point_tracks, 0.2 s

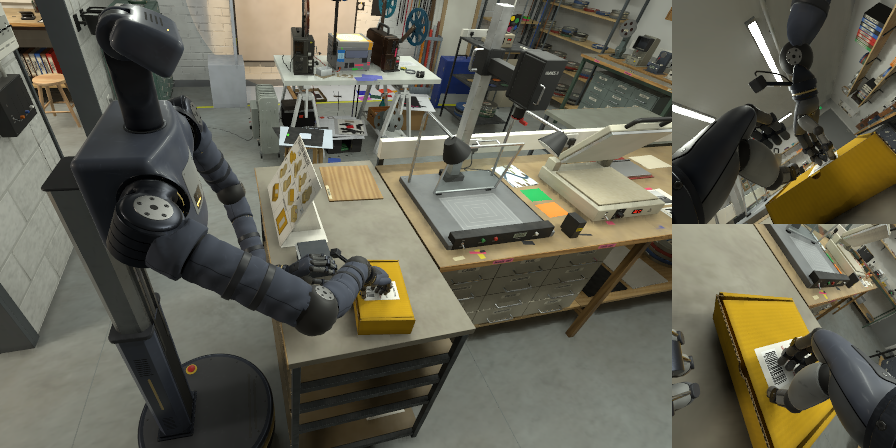R 109 217 1193, -6 76 65, 70 -43 57, 32, tips 18 22 125, 21 69 125, 4 69 125, -12 70 122, -28 71 110. L -16 170 1174, 92 29 28, -40 66 63, 36, tips 14 -22 124, 21 -72 125, 4 -73 125, -12 -72 122, -28 -74 109. Base. Camera 1860, 8 -77 -63
0: (373.7, 265.0, 1.115)
1: (363.6, 295.0, 1.178)
2: (374.1, 286.3, 1.208)
3: (0.018, 0.022, 0.125)
4: (0.021, 0.069, 0.125)
5: (0.004, 0.069, 0.125)
6: (-0.012, 0.070, 0.122)
7: (-0.028, 0.071, 0.110)
10: (294.0, 267.0, 1.141)
11: (326.5, 281.7, 1.192)
12: (333.5, 271.7, 1.156)
13: (0.014, -0.022, 0.124)
14: (0.021, -0.072, 0.125)
15: (0.004, -0.073, 0.125)
16: (-0.012, -0.072, 0.122)
17: (-0.028, -0.074, 0.109)
base: (0.000, 0.000, 0.000)

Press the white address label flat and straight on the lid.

0: (379.6, 265.6, 1.116)
1: (369.4, 295.4, 1.180)
2: (379.4, 287.1, 1.208)
3: (0.015, 0.025, 0.124)
7: (-0.028, 0.072, 0.110)
10: (294.5, 267.1, 1.141)
11: (326.9, 281.8, 1.192)
12: (333.9, 271.8, 1.157)
13: (0.014, -0.021, 0.124)
15: (0.004, -0.072, 0.125)
